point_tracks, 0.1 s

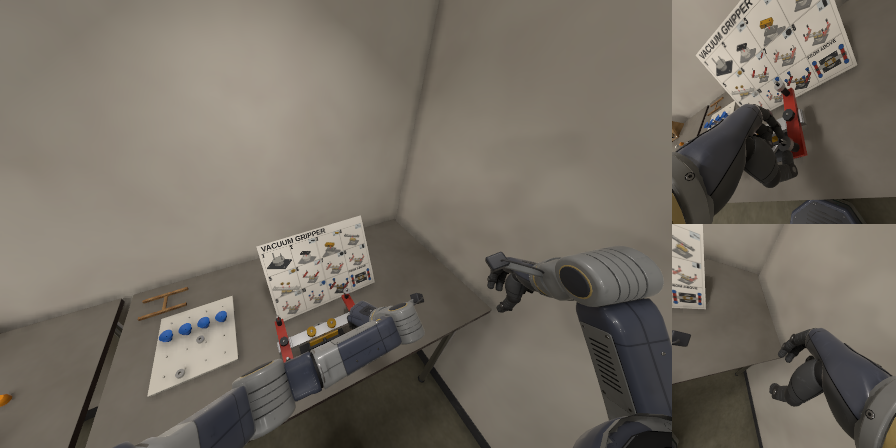R 365 161 502, 0 79 61, 33 -58 75, 44, tips 15 18 124, 24 76 125, 6 76 125, -10 40 66, -22 39 59. L 87 314 685, 0 79 61, 63 48 -62, 12, tips 19 -27 107, 18 -65 108, 6 -45 63, -10 -41 56, -22 -41 51. Base. Camera 801, 0 -79 -61
0: (525.7, 257.4, 0.428)
1: (501.0, 306.9, 0.478)
2: (494.9, 283.5, 0.526)
3: (0.015, 0.018, 0.124)
4: (0.024, 0.076, 0.125)
5: (0.006, 0.076, 0.125)
6: (-0.010, 0.040, 0.066)
7: (-0.022, 0.039, 0.059)
10: (367.0, 303.4, 0.611)
11: (367.2, 329.9, 0.675)
12: (359.8, 321.8, 0.695)
13: (0.019, -0.027, 0.107)
14: (0.018, -0.065, 0.108)
15: (0.006, -0.045, 0.063)
16: (-0.010, -0.041, 0.056)
17: (-0.022, -0.041, 0.051)
base: (0.000, 0.000, 0.000)

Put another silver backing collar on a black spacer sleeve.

0: (525.7, 257.4, 0.428)
1: (501.0, 306.9, 0.478)
2: (494.8, 283.4, 0.526)
5: (0.006, 0.077, 0.125)
7: (-0.021, 0.039, 0.059)
10: (367.0, 303.3, 0.611)
11: (368.5, 331.0, 0.672)
12: (358.8, 320.5, 0.698)
13: (0.018, -0.019, 0.108)
14: (0.017, -0.074, 0.108)
15: (0.006, -0.044, 0.068)
16: (-0.010, -0.040, 0.060)
17: (-0.022, -0.041, 0.054)
